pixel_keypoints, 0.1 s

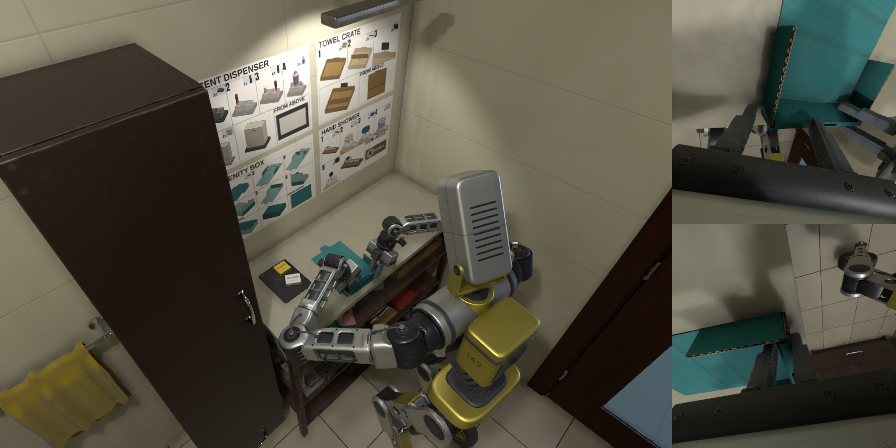R 144 183 1518, -26 84 48, 67 52 -53, 17. L 60 224 1454, 31 47 83, 68 -72 15, 63. Base. Camera 2032, 0 -72 -69

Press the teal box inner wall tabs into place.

R547533501534568499539574503 L506575506523580505508605505 B500500500
